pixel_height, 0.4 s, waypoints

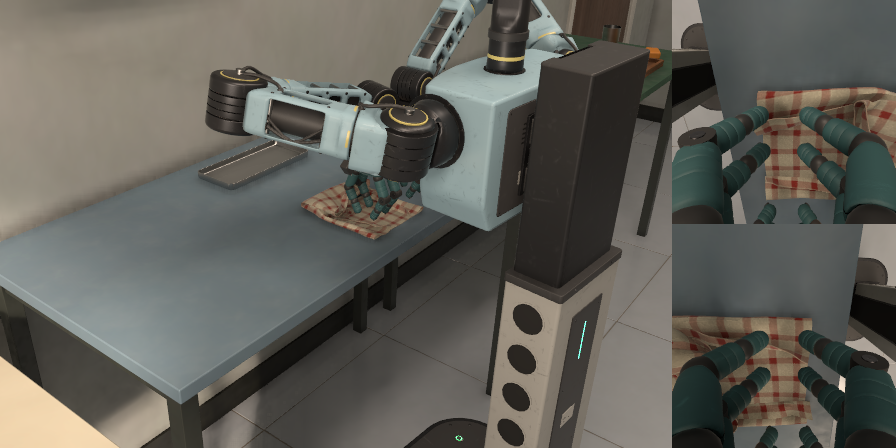R 152 657 1415, 0 100 1, 76 1 -65, 24, tips 19 -20 131, 19 20 131, -19 20 131, -19 -20 131. L 73 658 1318, -1 100 0, -76 -1 66, 25, tips 19 20 131, 19 -20 131, -19 -20 131, -19 20 131. Base. Camera 715, 0 47 88, 100 0 0

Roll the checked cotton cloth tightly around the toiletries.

R410205015499500499501i500500500m500500500r500500500 L376227014499500499501t500500501i500500501m500500500r500500500 B500500500
